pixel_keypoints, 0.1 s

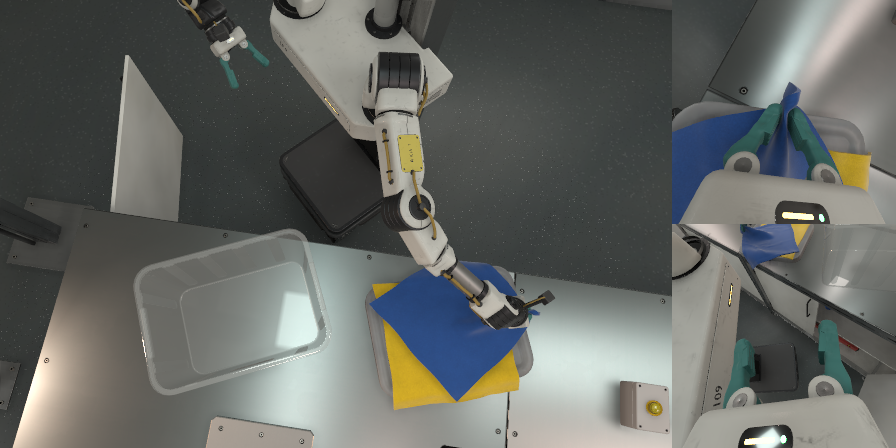R -195 -340 1089, 53 76 39, -75 63 -21, 72. L 475 222 1214, 60 16 78, 9 96 -27, 4. Camera 1296, 2 -26 -97

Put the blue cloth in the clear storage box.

R380201501429256500397291500 L674620453689635457689624456
